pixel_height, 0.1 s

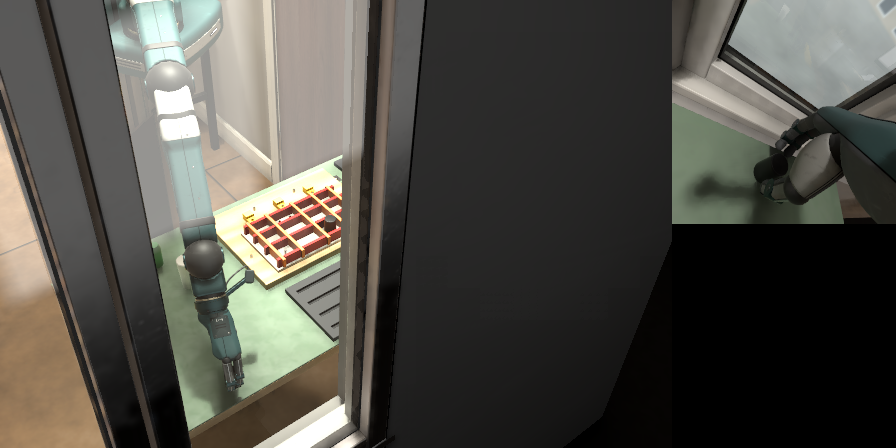R -194 1234 968, -1 100 0, 30 0 -95, 43, tips 15 18 125, 24 76 126, 6 76 126. Base. Camera 1257, 1 66 75, 100 -1 0

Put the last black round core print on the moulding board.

R230370023500500500497t500503500i500497500m500497500 B500500500
